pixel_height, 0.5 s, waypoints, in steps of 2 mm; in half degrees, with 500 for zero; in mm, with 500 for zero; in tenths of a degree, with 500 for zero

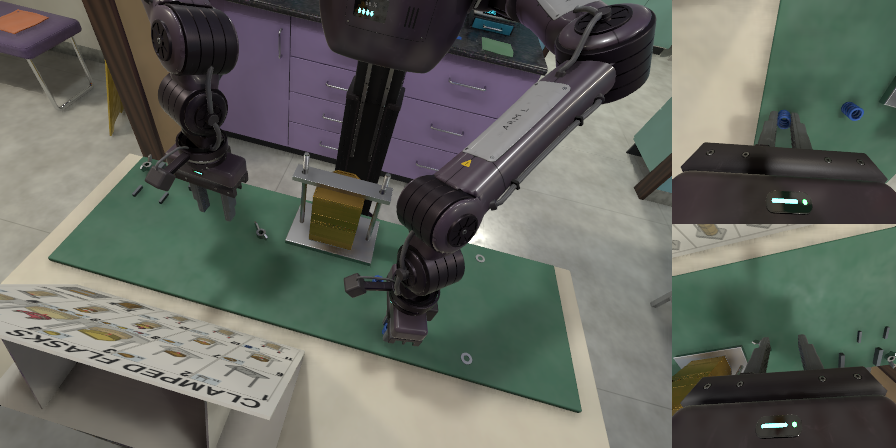R -151 484 407, 0 100 0, -95 0 32, 40. L 164 569 239, 0 100 -1, 7 1 100, 18. Base. Camera 1466, 10 77 63, 99 -12 0

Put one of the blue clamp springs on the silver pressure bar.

R216207491 L396281491501478500490 B500500500
